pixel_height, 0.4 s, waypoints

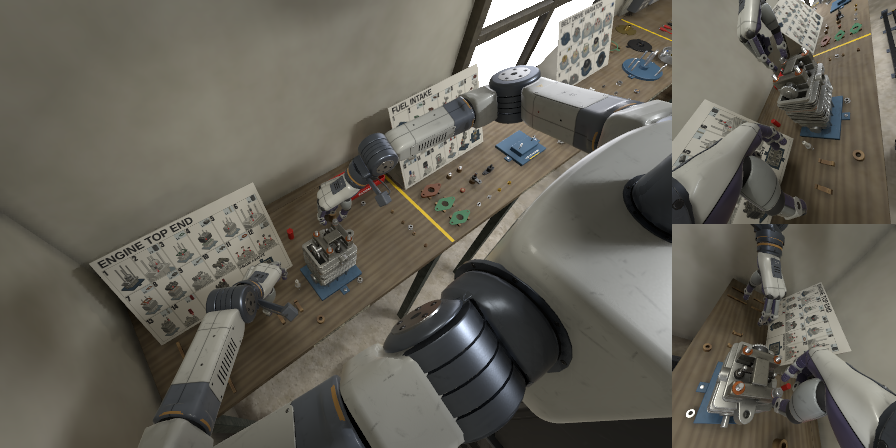R -6 724 478, 0 100 0, -97 0 -25, 12, tips 14 33 125, 14 75 127, 6 44 74, -10 40 66, -21 39 60. L -154 782 297, 0 100 0, -22 0 -98, 81, tips 15 2 124, 24 -95 125, 6 -95 125, -10 -40 66, -22 -39 59. Base. Camera 950, 0 84 54, 100 0 0

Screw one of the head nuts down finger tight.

R334218227500500500497t500500500i501493499m500500499r500500499l500500499 L275292169501501500501t500500500m500500500r500500499l500500499 B500500500
